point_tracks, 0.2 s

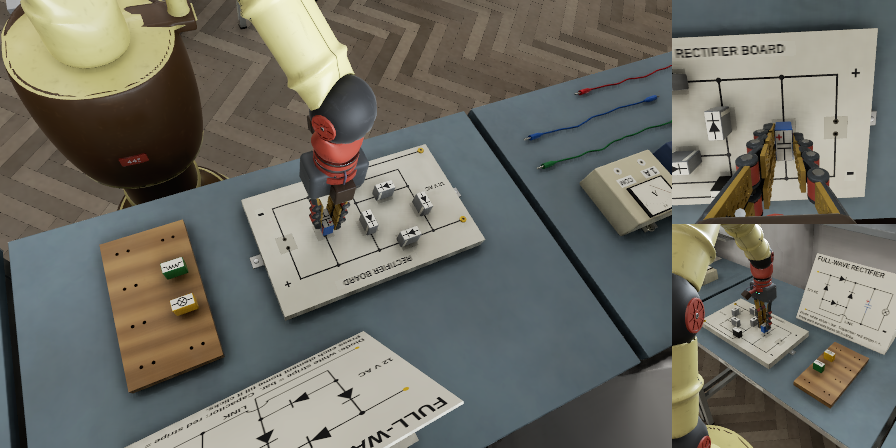R -19 -12 751, -10 46 88, -92 30 -26, 19. Camera 743, 9 -46 -88
0: (330.6, 179.6, 0.645)
1: (334.6, 213.0, 0.756)
2: (314.7, 219.5, 0.746)

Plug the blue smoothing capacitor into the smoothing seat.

0: (329.8, 181.7, 0.649)
1: (329.1, 216.1, 0.758)
2: (318.9, 219.5, 0.752)
